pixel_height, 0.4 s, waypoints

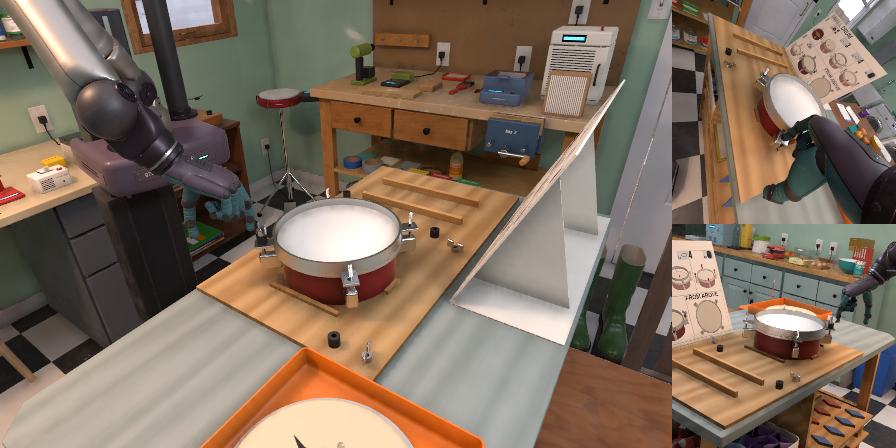R -201 353 617, 0 100 -1, 98 0 18, 52, tips 15 0 124, 15 90 126, 6 44 74, -10 40 66, -21 39 59. Base. Camera 469, -2 50 87, 100 5 0

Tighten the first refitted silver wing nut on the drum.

R230223116501498500503t500500500i501506499m500500500r500500500l500500500 B500500500
